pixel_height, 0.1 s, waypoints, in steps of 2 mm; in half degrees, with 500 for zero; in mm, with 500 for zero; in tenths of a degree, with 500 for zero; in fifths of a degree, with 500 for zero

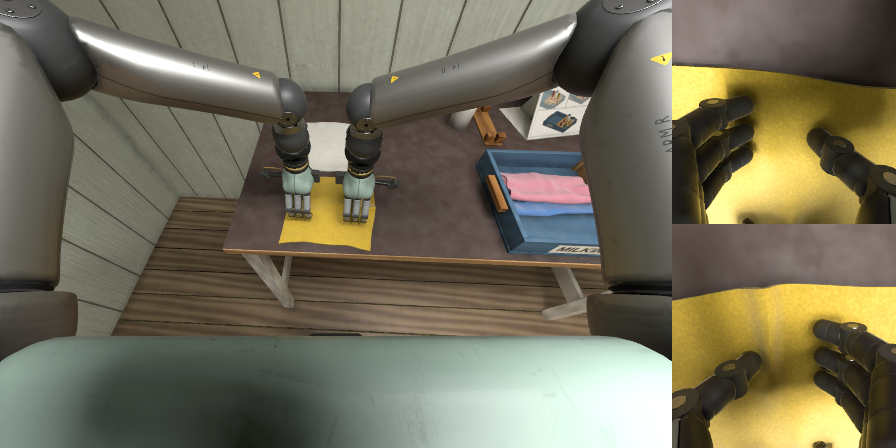R 56 548 393, 0 100 -2, -11 -2 -99, 40, tips 0 -27 143, 23 31 146, 0 31 146, -23 31 146. L -93 548 408, 0 100 -2, 10 2 99, 41, tips 0 27 143, 23 -32 146, 0 -31 146, -23 -32 146. Base. Head 0 58. Camera 1368, 0 85 53, 100 0 0

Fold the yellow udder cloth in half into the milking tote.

R354207409502501500494t500503500i500497500m500495500r500495500 L303202410502501500492t500496500i500506500m500505500r500506500 B500501500 E500499
